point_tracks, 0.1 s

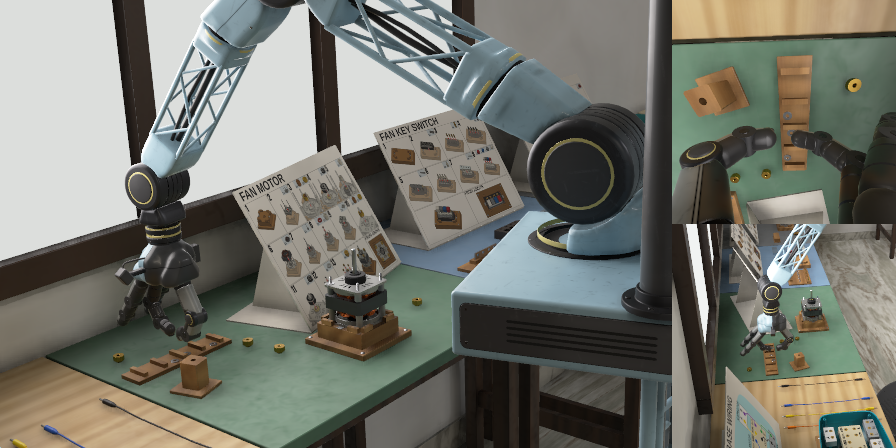R -280 195 1739, 7 96 28, -70 -15 70, 17, tips 0 -22 157, 30 123 159, 0 19 160, -30 125 156. Base. Camera 1524, -6 -96 -29
0: (167.5, 269.8, 1.706)
1: (181.7, 336.9, 1.726)
2: (169.3, 331.9, 1.752)
3: (0.000, -0.022, 0.157)
4: (0.030, 0.123, 0.159)
5: (0.000, 0.019, 0.160)
6: (-0.030, 0.125, 0.156)
base: (0.000, 0.000, 0.000)

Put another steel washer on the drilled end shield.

0: (165.4, 276.0, 1.709)
1: (179.0, 342.9, 1.730)
2: (166.7, 337.6, 1.756)
4: (0.030, 0.125, 0.157)
6: (-0.030, 0.126, 0.156)
